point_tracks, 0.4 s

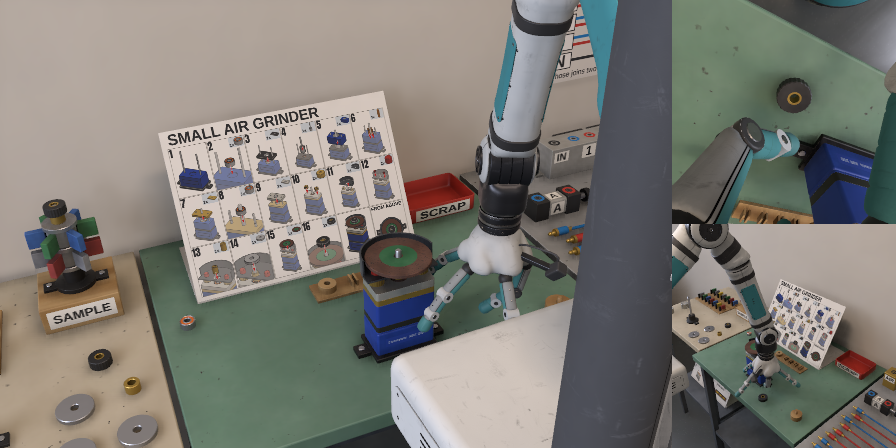R 231 131 1108, 0 86 51, -99 -7 12, 142, tips 0 6 137, 114 -37 128, 68 94 130, -68 93 131, -117 -38 125. Base. Camera 775, -5 -85 -53
0: (495.2, 242.0, 1.047)
1: (540.9, 313.2, 1.099)
2: (432.9, 304.1, 1.118)
3: (0.000, 0.006, 0.137)
4: (0.114, -0.037, 0.128)
5: (0.068, 0.094, 0.130)
6: (-0.068, 0.093, 0.131)
7: (-0.117, -0.038, 0.125)
base: (0.000, 0.000, 0.000)

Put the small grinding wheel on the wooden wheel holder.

0: (513.7, 217.9, 1.064)
1: (535.9, 297.4, 1.124)
2: (435.7, 276.3, 1.101)
4: (0.118, -0.039, 0.123)
5: (0.069, 0.094, 0.130)
6: (-0.069, 0.095, 0.129)
7: (-0.118, -0.038, 0.124)
